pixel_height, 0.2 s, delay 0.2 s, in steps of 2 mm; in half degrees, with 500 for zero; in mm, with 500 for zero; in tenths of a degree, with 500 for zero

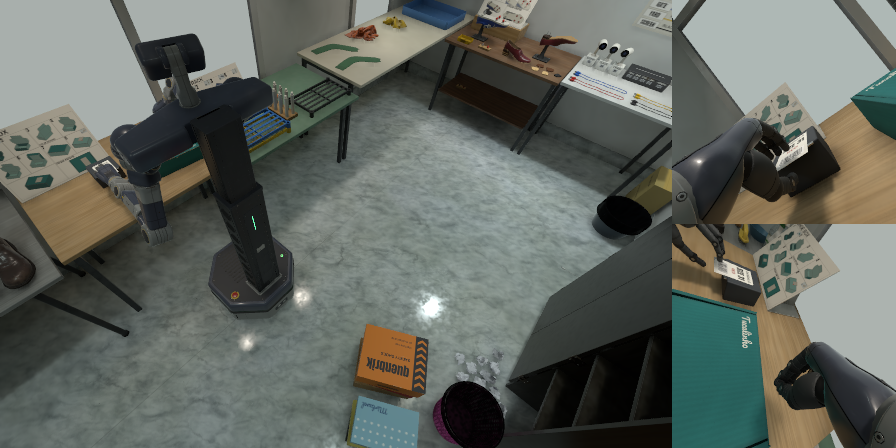R -840 1054 1402, 0 100 0, -99 0 -15, 0, tips 15 47 122, 21 52 126, 6 49 125, -13 51 122, -27 53 109. L -1011 1111 1066, -52 72 46, 54 69 -48, 34, tips 15 -23 124, 21 -72 125, 4 -73 125, -12 -73 122, -27 -75 109. Base. Camera 1976, 4 80 59, 100 -5 0

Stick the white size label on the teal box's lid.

R166122461t506532480i498477488m499490494r500500500l500500500 L109173429500500500497t500502501i500500500m500502500l500500500
